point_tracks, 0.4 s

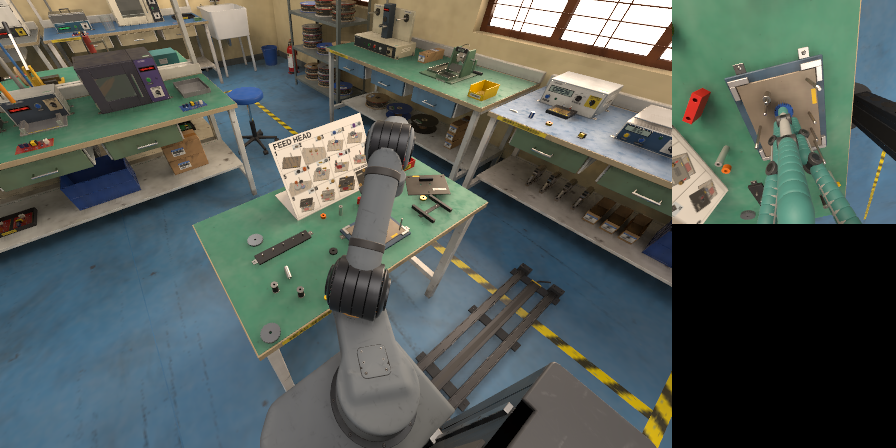R 167 -20 988, 0 69 72, 91 30 -28, 14. Base. Camera 762, 0 -69 -72
0: (385.6, 192.0, 0.901)
1: (376.6, 216.2, 0.992)
2: (385.5, 218.9, 0.983)
base: (0.000, 0.000, 0.000)

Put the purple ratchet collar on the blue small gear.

0: (385.3, 194.5, 0.908)
1: (377.3, 218.4, 0.999)
2: (384.5, 220.6, 0.991)
